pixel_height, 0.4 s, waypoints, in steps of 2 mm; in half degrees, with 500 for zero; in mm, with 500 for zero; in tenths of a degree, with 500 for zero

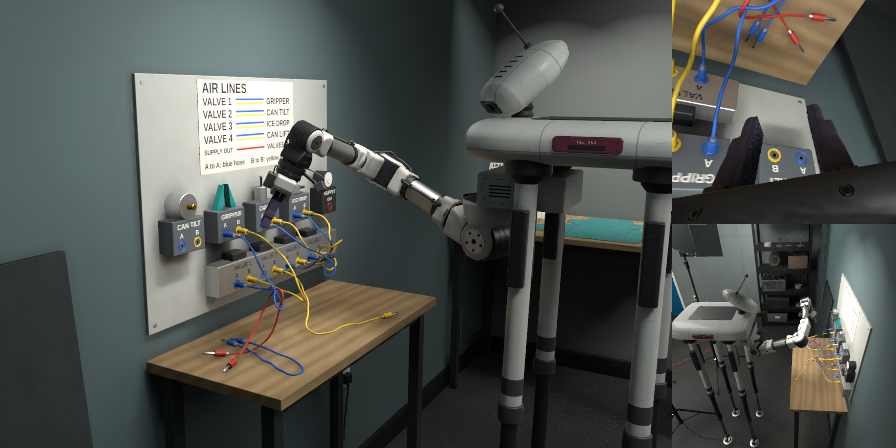R -168 297 1572, -44 90 -2, 8 2 -100, 40. Base. Camera 1491, 0 19 98, 100 0 0

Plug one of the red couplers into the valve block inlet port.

R248250569500465497500 B500500500
